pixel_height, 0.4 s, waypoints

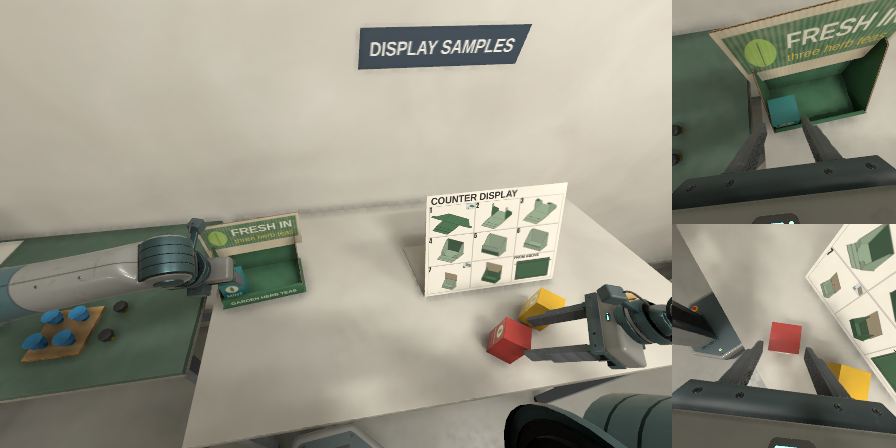R 444 578 221, -36 91 21, 52 1 85, 76. L -287 558 349, -7 91 41, 99 1 16, 65. Base. Head -11 45. Camera 683, 0 70 71, 100 0 0

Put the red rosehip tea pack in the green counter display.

R526338090500500500495 L197294141495539500500 B500500500 E501500
